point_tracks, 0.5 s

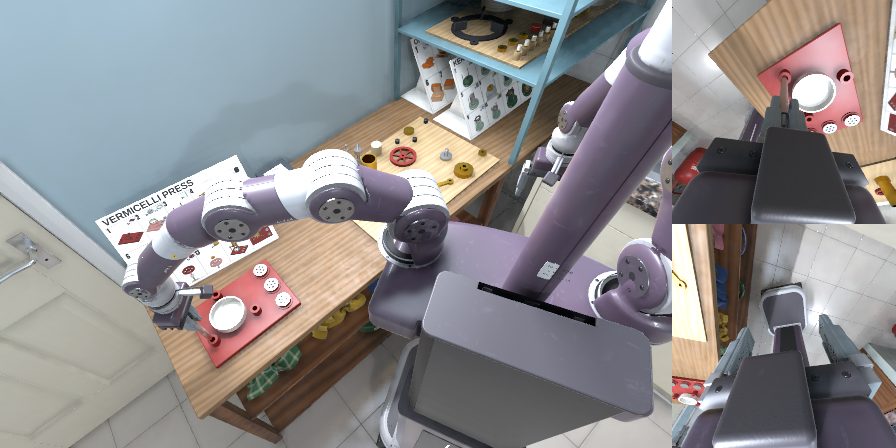R 506 -73 870, 12 60 79, 90 27 -34, 94. L -348 240 863, 11 61 79, 5 -79 61, 13. Base. Camera 948, -12 -60 -79
0: (560.1, 156.4, 0.775)
1: (516.3, 187.6, 0.889)
2: (567.4, 198.8, 0.850)
10: (168.3, 300.0, 0.769)
11: (194.0, 315.0, 0.873)
12: (190.1, 328.1, 0.853)
base: (0.000, 0.000, 0.000)

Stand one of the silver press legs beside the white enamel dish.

0: (560.2, 156.4, 0.775)
1: (516.4, 187.6, 0.889)
2: (567.5, 198.8, 0.851)
10: (171.7, 301.3, 0.778)
11: (196.3, 317.4, 0.880)
12: (193.3, 327.6, 0.864)
